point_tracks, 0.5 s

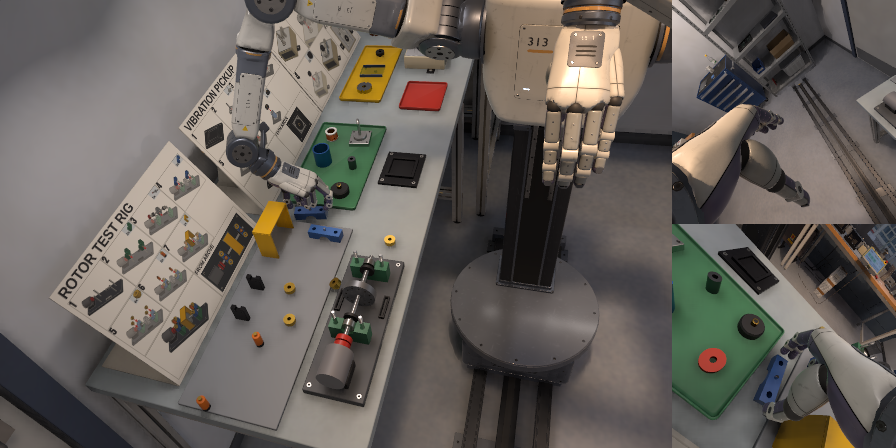R -67 -48 1308, 16 67 72, 98 -2 -20, 75, tips 15 2 124, 23 91 125, 7 92 125, -10 41 66, -21 39 60. L 271 -98 667, 16 67 73, 30 -73 61, 96, tips 15 12 123, 21 -106 124, 4 -106 125, -13 -107 122, -28 -104 102. Base. Camera 948, -16 -67 -73
0: (296.4, 165.5, 1.221)
1: (288.0, 203.4, 1.317)
2: (326.2, 202.3, 1.298)
3: (0.015, 0.002, 0.124)
4: (0.023, 0.091, 0.125)
5: (0.007, 0.092, 0.125)
6: (-0.010, 0.041, 0.066)
7: (-0.021, 0.039, 0.060)
10: (571.3, 55.4, 0.580)
11: (558.5, 113.9, 0.702)
12: (553.5, 175.0, 0.632)
13: (0.015, 0.012, 0.123)
14: (0.021, -0.106, 0.124)
15: (0.004, -0.106, 0.125)
16: (-0.013, -0.107, 0.122)
17: (-0.028, -0.104, 0.102)
base: (0.000, 0.000, 0.000)

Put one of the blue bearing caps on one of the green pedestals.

0: (299.2, 173.3, 1.238)
1: (286.9, 210.2, 1.336)
2: (332.3, 209.1, 1.313)
3: (0.015, -0.008, 0.124)
4: (0.023, 0.101, 0.125)
5: (0.007, 0.102, 0.125)
6: (-0.010, 0.040, 0.065)
10: (571.3, 55.4, 0.580)
11: (558.5, 113.9, 0.702)
12: (553.5, 175.1, 0.632)
